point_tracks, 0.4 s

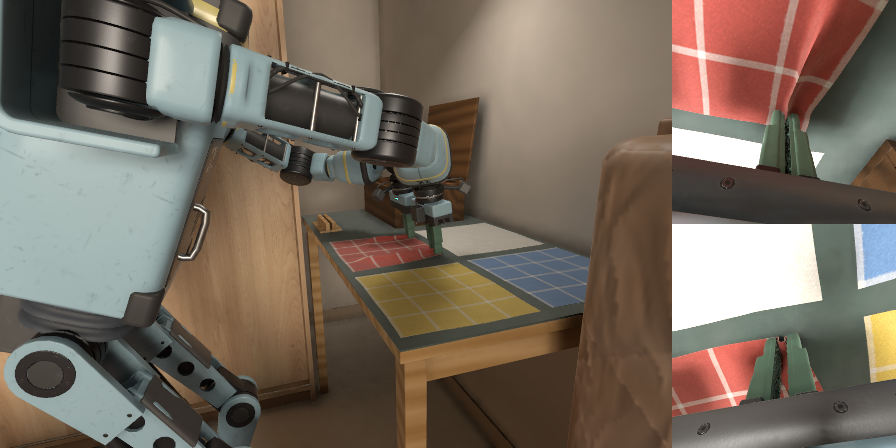R 243 57 859, 20 94 27, 23 22 -95, 8. L 208 25 995, 19 94 28, -23 -23 94, 2. Base. Camera 1073, -6 -97 -24
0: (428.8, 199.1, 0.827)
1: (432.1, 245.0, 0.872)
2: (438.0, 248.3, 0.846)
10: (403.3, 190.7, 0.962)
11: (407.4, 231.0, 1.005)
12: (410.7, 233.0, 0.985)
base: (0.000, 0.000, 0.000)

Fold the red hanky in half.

0: (426.6, 193.4, 0.824)
1: (430.7, 239.8, 0.868)
2: (435.7, 242.5, 0.845)
10: (401.8, 186.1, 0.957)
11: (406.4, 226.8, 0.999)
12: (409.5, 228.5, 0.980)
